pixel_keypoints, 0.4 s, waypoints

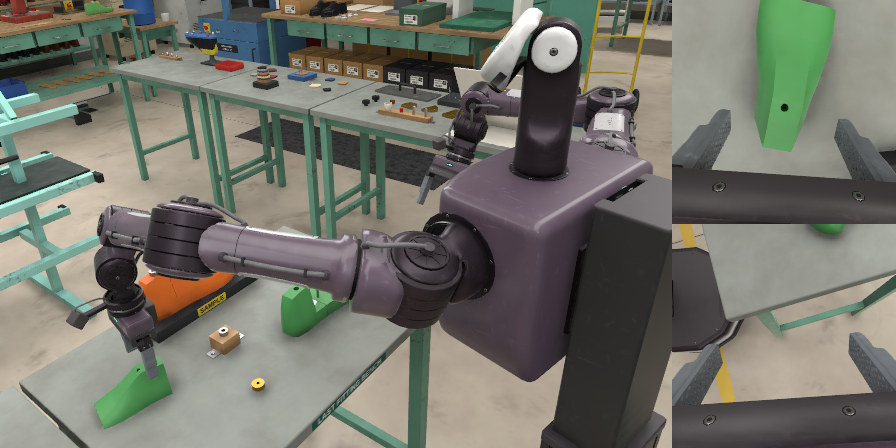R 258 -42 1422, -34 93 15, -64 -34 69, 110. L -373 257 1088, 5 88 48, -64 -34 69, 90. Base. Camera 820, -5 -87 -48

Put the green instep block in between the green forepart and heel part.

R619406500622486500582461500 L295640511296691512321737509 B500500500
